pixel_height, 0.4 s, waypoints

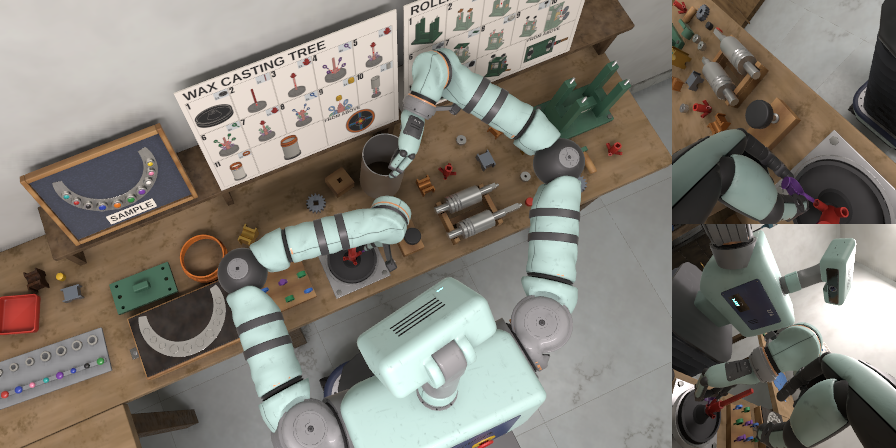R 114 1101 445, -38 87 -32, -19 -41 -89, 17, tips 13 19 105, 13 60 105, 6 37 62. L 80 1256 323, -52 84 -16, -72 -53 -45, 9, tips 13 -23 105, 13 -53 106, 5 -37 60. Base. Camera 1337, 0 96 28, 100 0 0

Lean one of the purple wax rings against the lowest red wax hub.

R393166236t500500500i500500500m500500500 L372244077495500500491t500496499i500503498m500500501 B500500500
